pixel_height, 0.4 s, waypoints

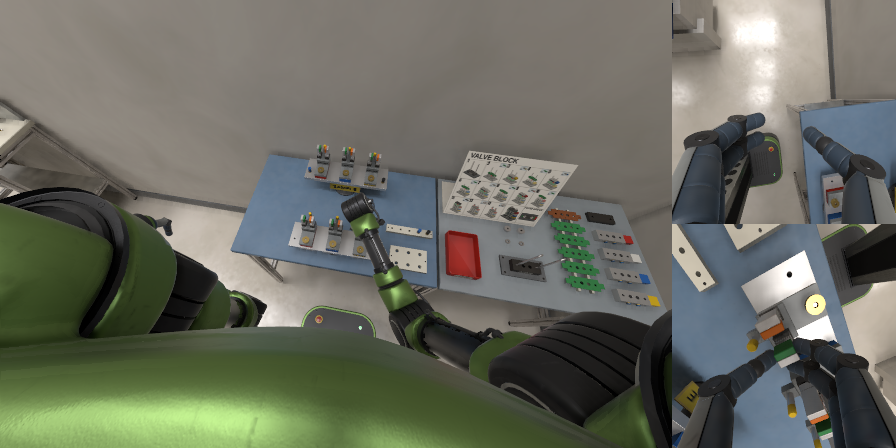R 93 804 379, -3 100 -6, -52 -6 -85, 11, tips 0 -15 144, 12 17 147, -12 9 145. L -520 625 245, -21 97 15, 37 -7 93, 41, tips 0 30 145, 12 -29 146, -12 -29 147. Base. Camera 961, 0 90 44, 100 0 0

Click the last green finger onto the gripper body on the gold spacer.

R358225161500500500489t500506498i500489496m500500500 L161241337500500500501t500500500i500500500m500500500 B500500500
